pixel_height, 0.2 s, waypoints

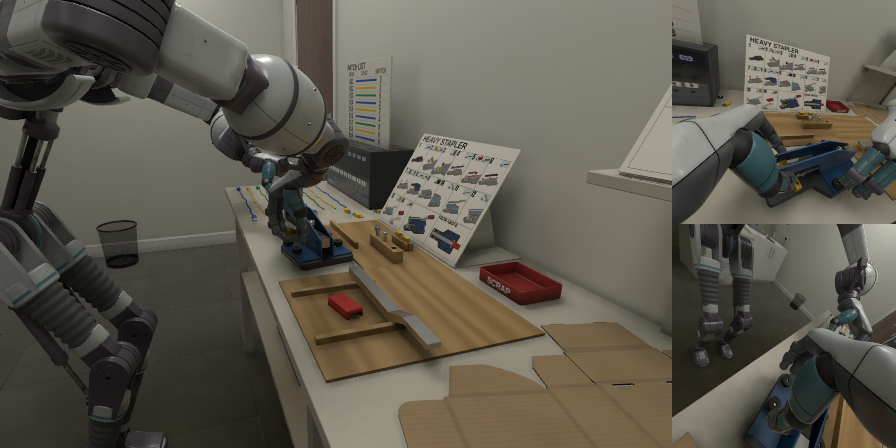R -110 311 942, 2 100 3, -63 -1 78, 74, tips 21 10 153, 33 102 155, 9 106 154. L -137 282 1132, 21 71 -67, -95 0 -30, 17, tips 21 -32 153, 23 -84 155, 9 -55 93. Camera 385, 0 30 96, 100 0 0

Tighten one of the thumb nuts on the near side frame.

R289231073500497500482t500510500i500489500m500489500 L286199103500500500501t500500500i500500500m500500500
